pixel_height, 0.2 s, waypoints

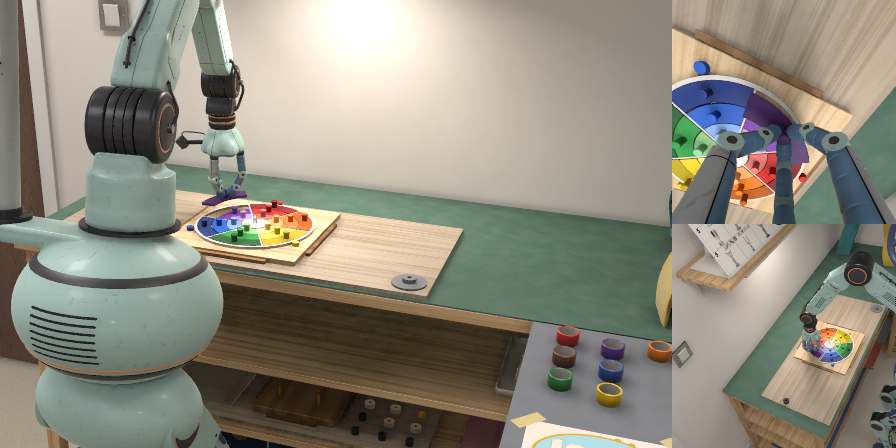R -241 660 1892, 0 100 0, 40 0 92, 7, tips 0 -12 146, 11 6 146, -9 5 146. Base. Camera 734, 1 36 93, 100 -2 0

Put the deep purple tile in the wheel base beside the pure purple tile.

R225194063500502500493t500510495i487493493m512493492 B500500500
